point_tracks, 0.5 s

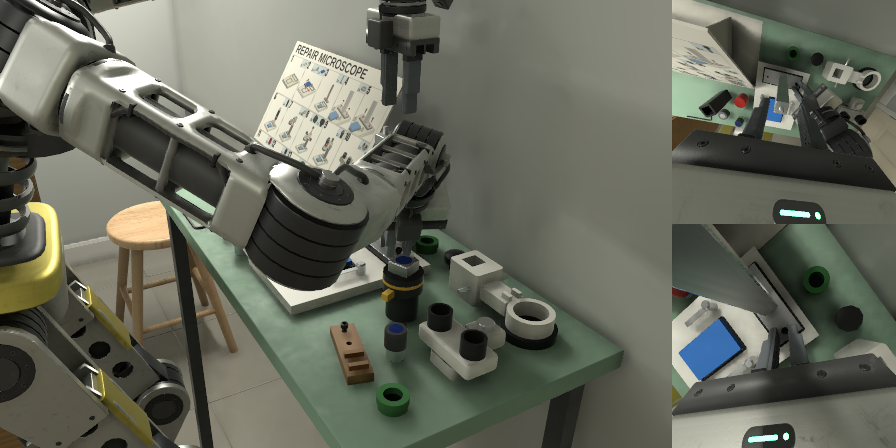R 93 35 919, -2 60 80, 100 -3 5, 14. L 90 -176 877, 1 90 44, 48 39 -79, 40. Base. Camera 484, -1 -90 -44
0: (406.5, 194.9, 0.823)
1: (386.1, 246.6, 0.918)
2: (408.6, 245.9, 0.919)
10: (401.3, 11.2, 0.824)
11: (410.0, 104.4, 0.854)
12: (386.6, 94.8, 0.901)
base: (0.000, 0.000, 0.000)

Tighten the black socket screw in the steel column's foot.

0: (409.7, 192.6, 0.829)
1: (389.1, 244.4, 0.924)
2: (411.4, 243.7, 0.926)
10: (401.3, 11.4, 0.824)
11: (410.0, 104.6, 0.854)
12: (386.6, 95.0, 0.901)
